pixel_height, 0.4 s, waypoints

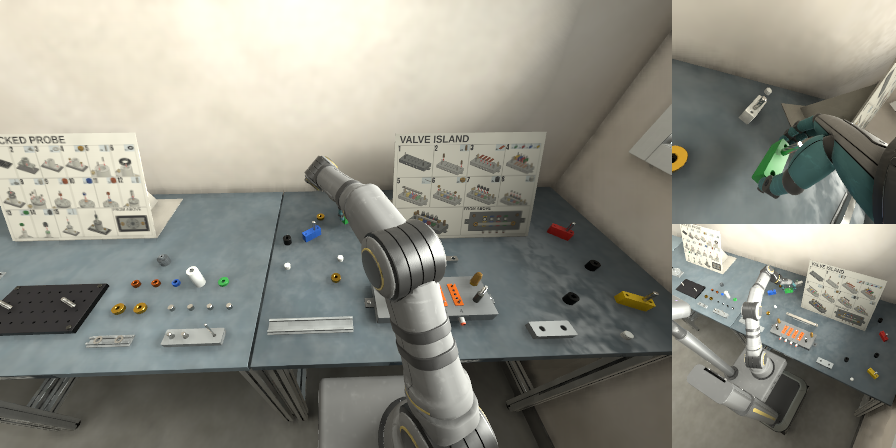R 45 495 559, 0 100 1, 80 0 59, 51, tips 13 7 105, 18 70 105, 3 71 105. Base. Camera 551, 0 70 72, 100 0 0

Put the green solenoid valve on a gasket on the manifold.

R344212087499456500485t500514499i500491499m500494499 B500500500
